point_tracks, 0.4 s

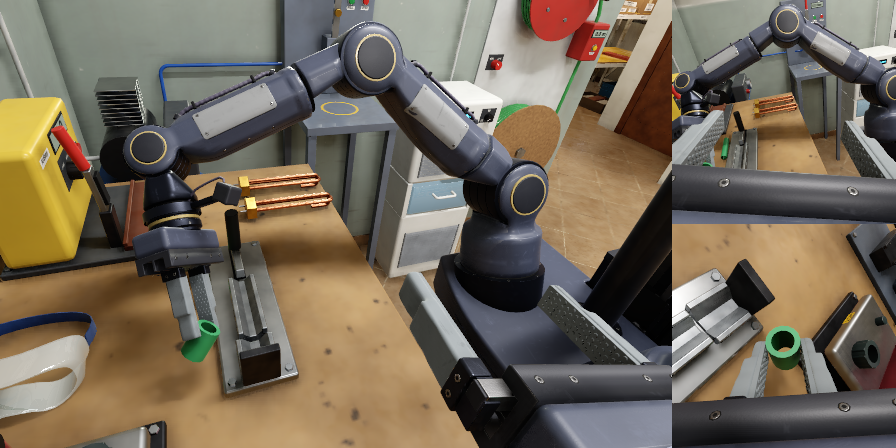R -169 126 479, 28 95 -12, -25 -4 -97, 30. L 107 53 265, -23 -50 83, 94 12 33, 110. Camera 492, 7 -80 -59
0: (176.2, 232.2, 0.493)
1: (210.0, 320.8, 0.503)
2: (186.4, 329.3, 0.455)
10: (651.8, 488.6, 0.165)
11: (562.6, 305.2, 0.286)
12: (409.2, 294.0, 0.243)

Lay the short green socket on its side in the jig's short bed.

0: (180.5, 223.5, 0.485)
1: (208.5, 315.0, 0.495)
2: (199.7, 319.5, 0.456)
10: (651.8, 488.8, 0.165)
11: (562.5, 305.3, 0.286)
12: (409.1, 294.1, 0.243)
